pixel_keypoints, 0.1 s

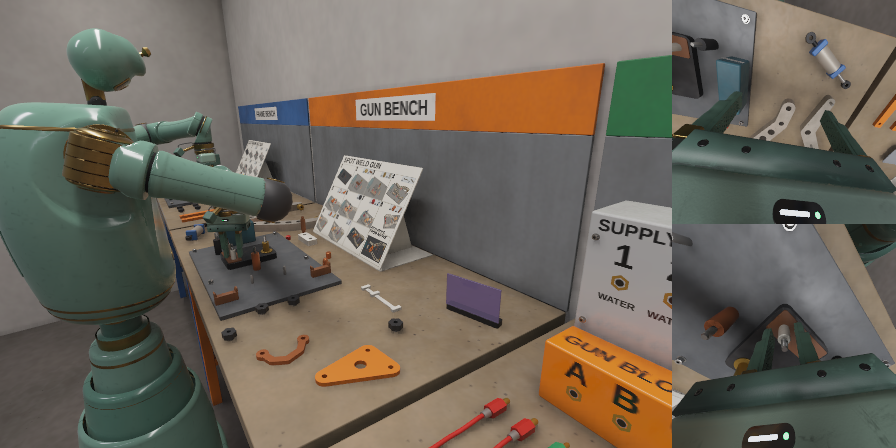R -297 84 1069, 6 95 30, -100 5 4, 29. L -437 -126 1285, 6 95 30, -48 -24 85, 110. Base. Camera 1287, -6 -95 -30

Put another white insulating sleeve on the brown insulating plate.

R391482500404541500390542500 L369393500 B500500500
